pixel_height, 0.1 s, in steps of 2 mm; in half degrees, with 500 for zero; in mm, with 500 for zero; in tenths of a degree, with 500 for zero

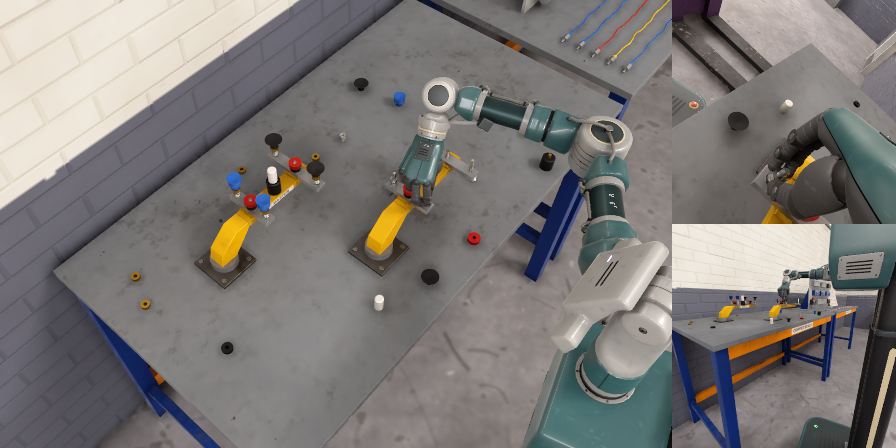R 176 1158 891, 7 100 -7, -45 -4 -89, 7, tips 15 35 124, 24 56 126, 6 57 125, -10 43 56, -22 42 51. Base. Camera 2155, -1 82 58, 100 2 0

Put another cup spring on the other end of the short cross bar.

R425198496500500500493t502511497i498492497m500497499r500500500l500500500 B500500500
